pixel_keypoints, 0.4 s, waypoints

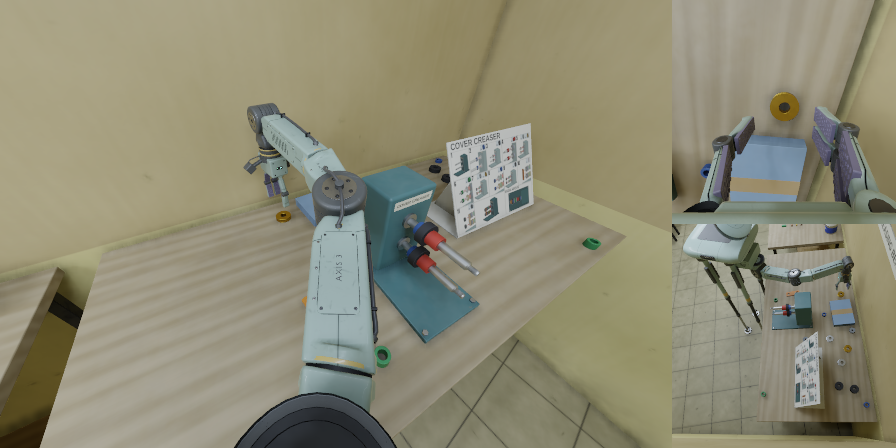R -189 -91 750, 0 76 65, -62 -51 60, 74. Base. Head -12 40. Camera 507, 0 -76 -64

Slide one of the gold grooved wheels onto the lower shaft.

R441439569
